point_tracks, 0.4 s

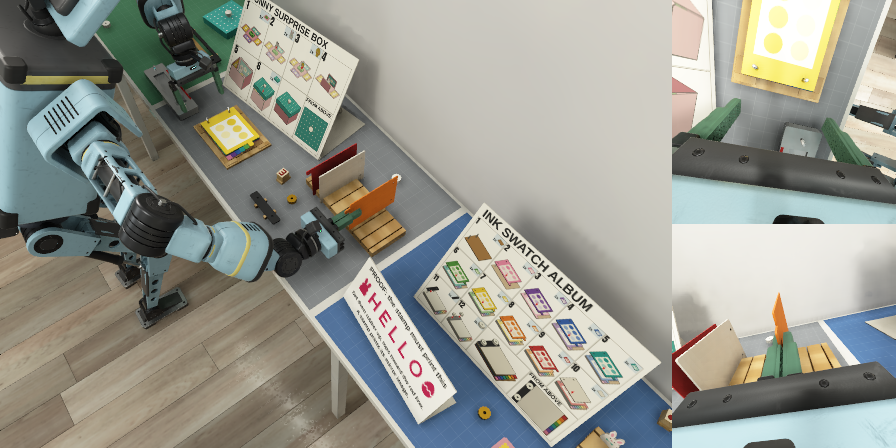R 46 -28 1279, 80 -50 32, 60 68 -43, 1. L -383 -359 1533, 15 69 71, -79 52 -33, 110. Base. Camera 1168, 0 -54 -84
0: (313.2, 236.8, 1.240)
1: (351.5, 208.3, 1.284)
2: (356.9, 214.2, 1.275)
10: (186.5, 59.5, 1.448)
11: (181.0, 107.6, 1.511)
12: (220.7, 87.7, 1.554)
base: (0.000, 0.000, 0.000)

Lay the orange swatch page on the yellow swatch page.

0: (300.2, 224.8, 1.164)
1: (341.2, 194.7, 1.207)
2: (346.7, 200.7, 1.199)
10: (186.3, 59.5, 1.448)
11: (180.9, 107.6, 1.511)
12: (220.5, 87.7, 1.554)
